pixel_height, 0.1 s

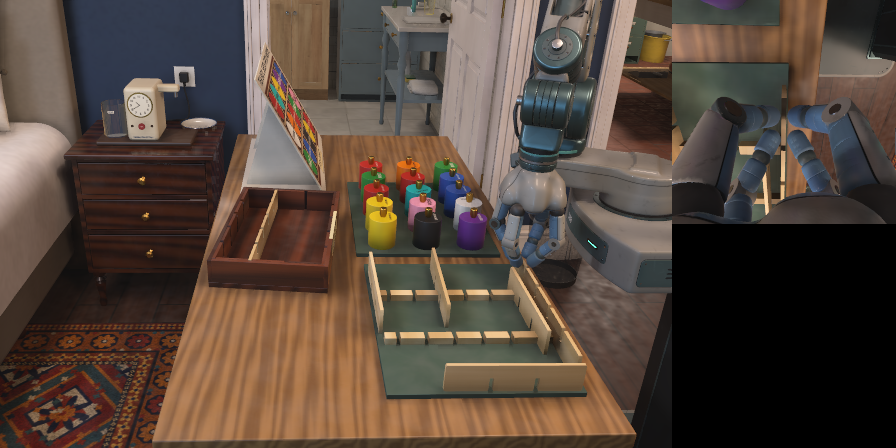R 331 525 1004, 0 100 0, 74 0 -67, 19, tips 0 -19 157, 19 0 157, 0 19 157, -19 0 157. Base. Camera 585, 1 43 90, 100 -2 0

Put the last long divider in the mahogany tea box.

R521257052500500500500t500500500i500500500m500500501r500500500 B500500500
